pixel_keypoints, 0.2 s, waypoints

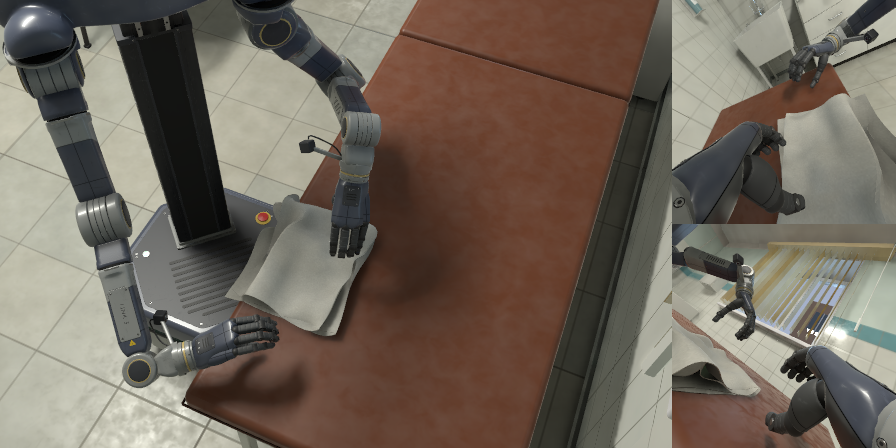R -146 224 1451, 82 13 56, 51 -60 -61, 60, tips 15 9 124, 21 84 125, 4 84 125, -13 85 122, -28 87 109. L 3 20 1537, -11 55 82, 7 -82 56, 75, tips 15 -2 125, 21 -92 126, 4 -92 125, -13 -92 121, -28 -93 108. Camera 2073, 0 -57 -82

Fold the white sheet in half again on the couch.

R371662500416682501436649499t500500500i500500500m500500500r500500500l500499500 L494470493487490494490550492t500500500i500500500m500500500r500500500l500499500
